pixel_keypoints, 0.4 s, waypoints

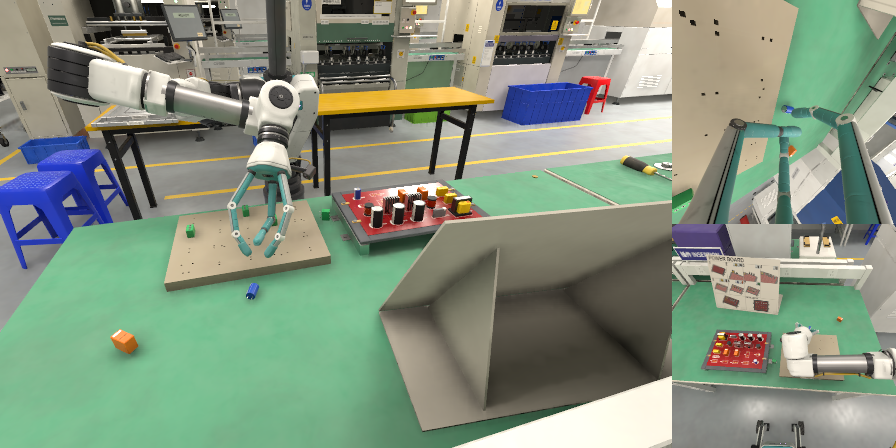R -138 49 616, -7 98 -20, -7 -21 -98, 29, tips 0 23 180, 18 10 199, -18 10 199. Base. Camera 398, 0 -85 -53

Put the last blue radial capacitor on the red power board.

R428475489426573500415570477t500522481i500500500m500500500 B500500500
